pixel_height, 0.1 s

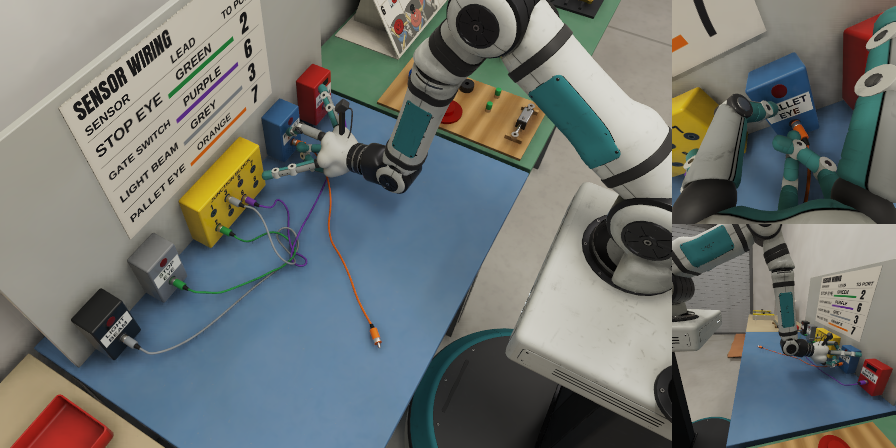R -88 887 840, -80 25 55, 35 93 8, 23, tips 0 -25 146, 113 -37 129, -12 7 127, 1 20 139, -113 -37 129. Base. Camera 958, -1 82 58, 100 1 0

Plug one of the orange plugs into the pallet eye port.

R297139069500500500507t500498500i500500500m513514513r494502503l500500500
